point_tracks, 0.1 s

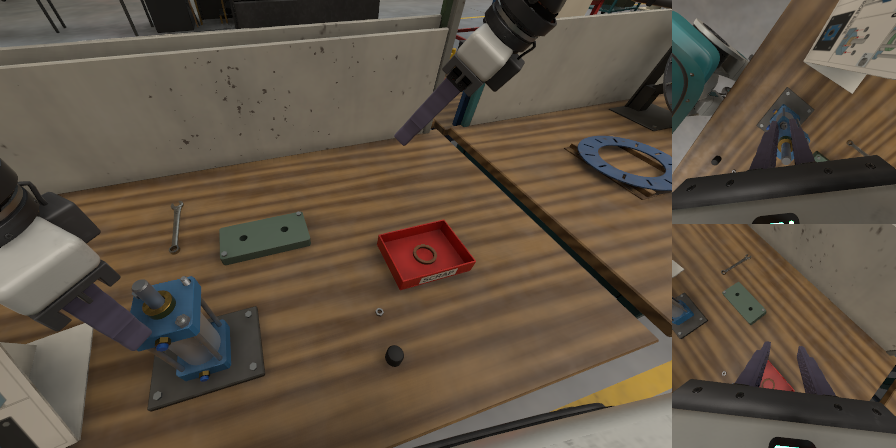R 126 -160 459, -42 38 83, 55 -62 56, 50. L -229 114 301, 0 67 74, -90 -32 29, 21. Base. Camera 492, 0 -67 -74
0: (470.7, 64.9, 0.360)
1: (402.4, 135.8, 0.439)
2: (419.1, 118.0, 0.478)
10: (35.8, 266.9, 0.212)
11: (111.3, 320.2, 0.307)
12: (137.0, 336.6, 0.295)
base: (0.000, 0.000, 0.000)

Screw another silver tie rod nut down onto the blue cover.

0: (470.9, 65.0, 0.360)
1: (402.6, 135.8, 0.439)
2: (419.3, 118.0, 0.478)
10: (29.7, 261.5, 0.207)
11: (103.5, 323.2, 0.297)
12: (139.1, 328.0, 0.294)
